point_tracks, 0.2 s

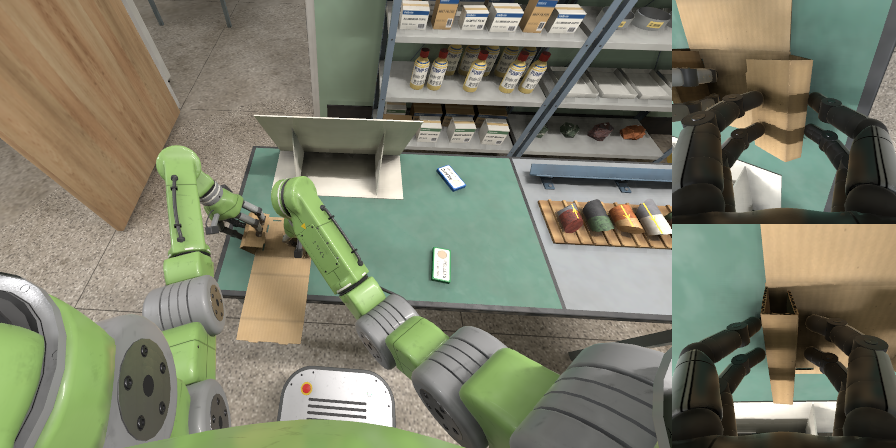R -80 42 813, 1 38 93, -100 -4 3, 42, tips 18 -29 147, 18 29 146, -18 29 147, -18 -29 147. L -236 13 795, 35 52 78, -93 14 33, 41, tips 18 30 147, 18 -28 146, -18 -28 147, -18 30 147. Base. Head 4 58. Camera 1593, 0 -53 -85
0: (301.6, 221.6, 0.702)
1: (317.6, 238.4, 0.812)
2: (295.7, 237.4, 0.814)
3: (0.018, -0.029, 0.147)
4: (0.018, 0.029, 0.146)
5: (-0.018, 0.029, 0.147)
6: (-0.018, -0.029, 0.147)
10: (220.3, 202.6, 0.702)
11: (240.0, 229.2, 0.806)
12: (258.6, 226.2, 0.785)
13: (0.018, 0.030, 0.147)
14: (0.018, -0.028, 0.146)
15: (-0.018, -0.028, 0.147)
16: (-0.018, 0.030, 0.147)
base: (0.000, 0.000, 0.000)
head: (0.071, 1.013)

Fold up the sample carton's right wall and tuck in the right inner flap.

0: (301.8, 223.7, 0.708)
1: (320.0, 240.0, 0.817)
2: (294.9, 239.0, 0.820)
3: (0.018, -0.029, 0.146)
4: (0.018, 0.039, 0.149)
6: (-0.018, -0.029, 0.146)
10: (226.4, 202.5, 0.701)
11: (242.7, 228.9, 0.805)
12: (261.4, 226.8, 0.788)
13: (0.018, 0.027, 0.146)
14: (0.018, -0.028, 0.147)
15: (-0.018, -0.028, 0.146)
16: (-0.018, 0.026, 0.147)
